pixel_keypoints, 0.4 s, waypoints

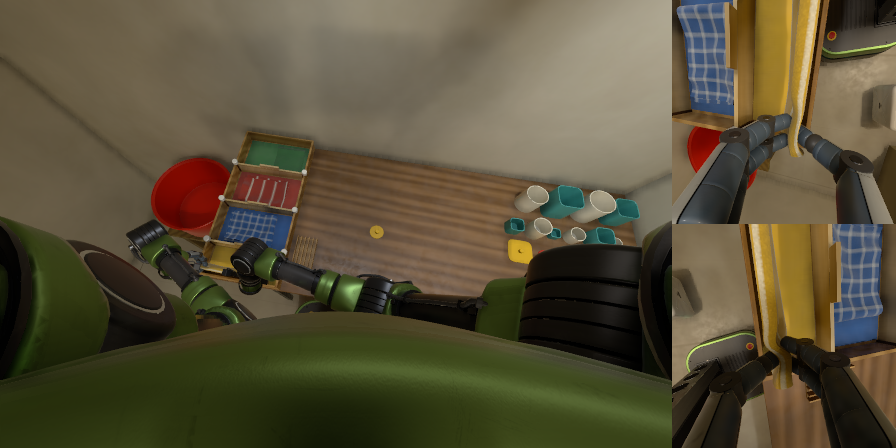R -257 168 893, -14 8 99, 18 -98 10, 0, tips 0 -8 147, 12 5 149, -12 5 148. L -452 134 905, 18 14 97, -17 98 -10, 0, tips 0 16 144, 12 0 146, -12 0 146. Base. Head 0 69. Camera 1016, 0 -36 -93

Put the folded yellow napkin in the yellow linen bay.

R421573540423581529425568534t500509496i500490496m500492497 L346551539370562530371553533t500492497i500507497m500507497 B500500500 E500500
